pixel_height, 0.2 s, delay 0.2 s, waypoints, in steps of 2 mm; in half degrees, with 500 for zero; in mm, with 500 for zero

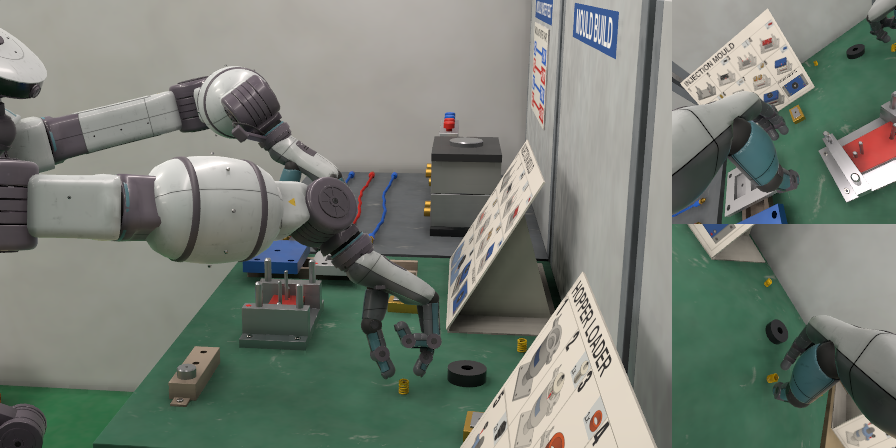R 96 536 1269, 3 95 -31, 99 1 13, 13, tips 22 34 153, 23 80 155, 8 54 92. L -44 439 1683, 0 100 1, -99 0 13, 67, tips 21 -14 153, 33 -102 154, 9 -102 154. Camera 1381, 0 25 97, 100 1 0

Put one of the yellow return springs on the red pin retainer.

R403363422500500500499t500501500i500501500m500500501 L337210470501500500501t500500500i500500500m500499500
